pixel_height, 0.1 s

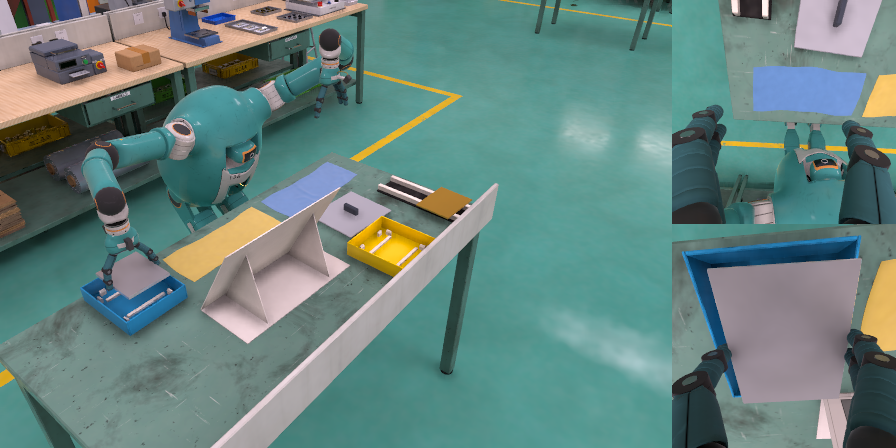R -563 956 1141, 0 100 1, 64 0 77, 124, tips 0 -66 146, 12 75 146, -12 75 146. L -19 749 1801, 0 100 0, -61 0 -79, 126, tips 0 75 145, 12 -74 147, -12 -74 147. Base. Camera 1052, 0 57 82, 100 0 0

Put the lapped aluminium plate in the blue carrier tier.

R131275085499500500485t500537501i500469507m500478506 L330106302
